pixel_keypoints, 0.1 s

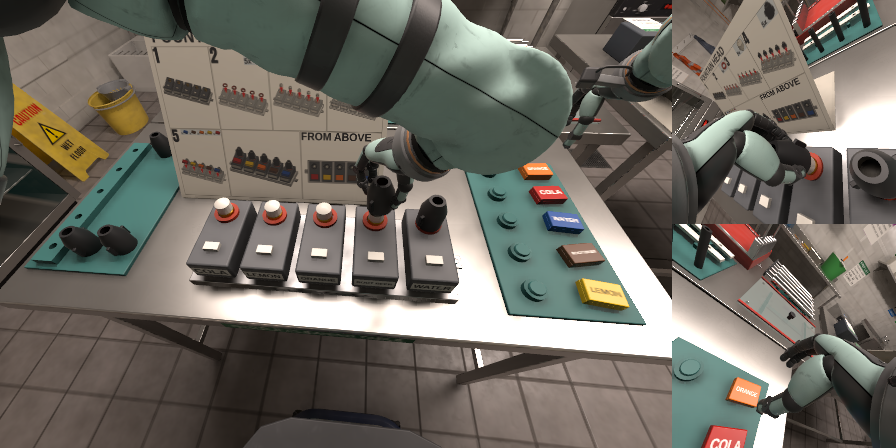R 422 -172 470, 3 59 81, 35 -76 55, 59, tips 13 3 105, 18 75 105, 4 75 105. L 67 -46 377, 3 58 81, 62 63 -47, 31, tips 13 -15 104, 18 -58 106, 3 -59 106. Base. Head 5 37. Camera 404, -3 -59 -81

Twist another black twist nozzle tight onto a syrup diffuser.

R784250500731378497725340503t500500500i500500500m500500500 L555341502552463511535442492t501479495i500511497m501510497 B500500500
